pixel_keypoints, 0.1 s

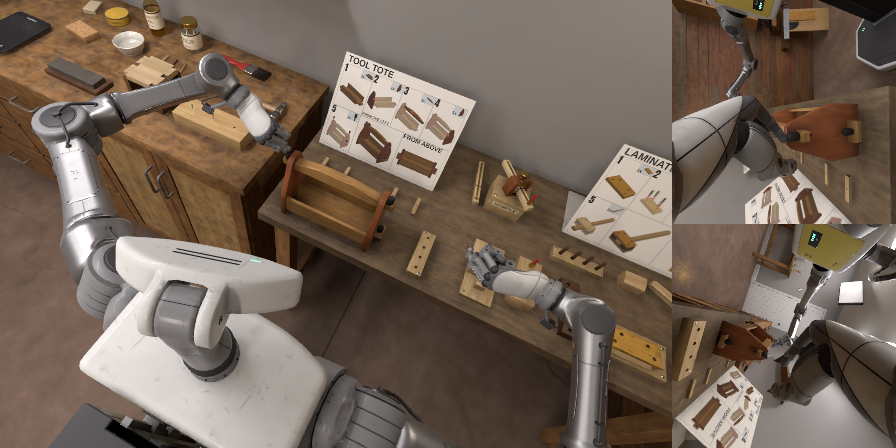R 329 61 860, -23 -66 72, -96 5 -26, 18, tips 15 27 134, 16 74 135, 7 47 80, -11 43 71. L -140 -219 1010, 55 19 81, -41 -79 46, 17, tips 15 -27 135, 16 -74 136, 7 -46 80, -11 -43 71. Base. Camera 1815, 10 -54 -84

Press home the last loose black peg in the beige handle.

R672599501649538500637538502t500500500i500500500m500500500r500500499 L414347498444366500450384497t500500500i501498501m500499501r500500500 B500500500
